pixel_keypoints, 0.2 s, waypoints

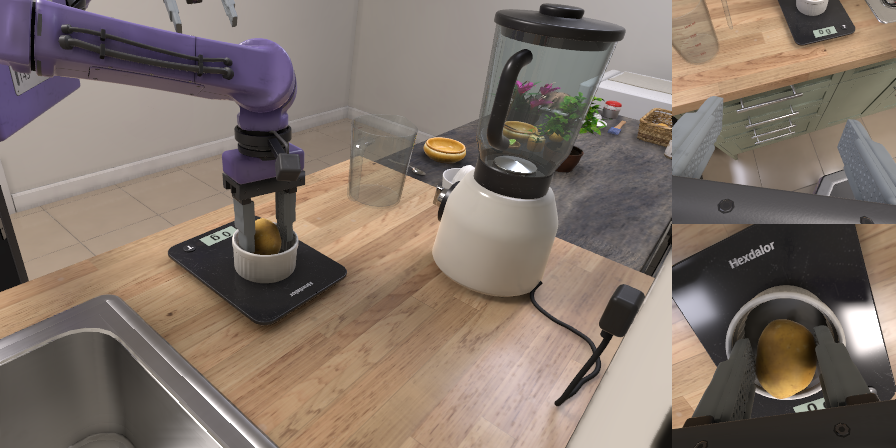R -96 16 665, -4 89 46, -81 24 -54, 48. L -247 -386 917, 34 92 -21, -91 26 -33, 94. Camera 429, 9 -86 -51

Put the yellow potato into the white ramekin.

R427402509449515506409534510 L353130500
